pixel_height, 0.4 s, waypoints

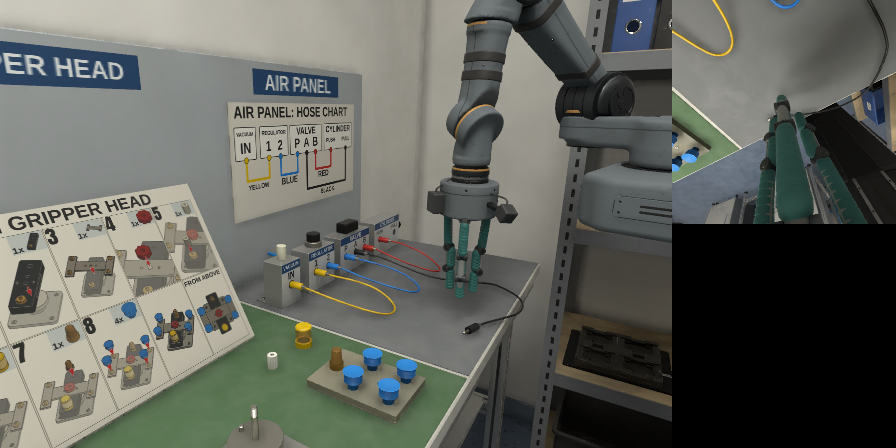R 234 319 755, 0 100 1, 35 -1 94, 33. Base. Camera 394, 0 26 97, 100 0 0

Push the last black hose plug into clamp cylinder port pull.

R471290074499493499500 B500500500
